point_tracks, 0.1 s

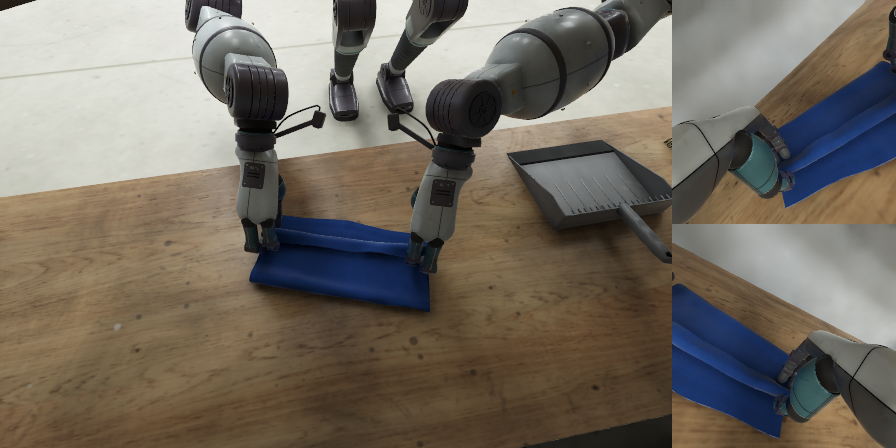R -121 15 680, 1 55 83, -16 82 -55, 23, tips 21 36 153, 30 80 155, 6 80 155. L 149 42 655, 1 55 83, 17 -82 54, 23, tips 21 -36 153, 30 -80 155, 6 -80 154. Camera 607, -1 -55 -83
0: (260.1, 191.5, 0.580)
1: (274.5, 221.8, 0.691)
2: (268.6, 240.7, 0.668)
3: (0.021, 0.036, 0.153)
4: (0.030, 0.080, 0.155)
5: (0.006, 0.080, 0.155)
10: (430.5, 207.6, 0.555)
11: (417.1, 236.2, 0.666)
12: (416.0, 256.5, 0.643)
13: (0.021, -0.036, 0.153)
14: (0.030, -0.080, 0.155)
15: (0.006, -0.080, 0.154)

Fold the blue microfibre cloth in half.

0: (260.1, 191.5, 0.580)
1: (274.6, 221.4, 0.692)
2: (268.5, 241.1, 0.667)
3: (0.021, 0.035, 0.153)
5: (0.006, 0.081, 0.155)
10: (430.5, 207.6, 0.555)
11: (417.1, 235.7, 0.667)
12: (416.0, 257.1, 0.642)
13: (0.021, -0.035, 0.153)
14: (0.030, -0.082, 0.155)
15: (0.006, -0.082, 0.154)
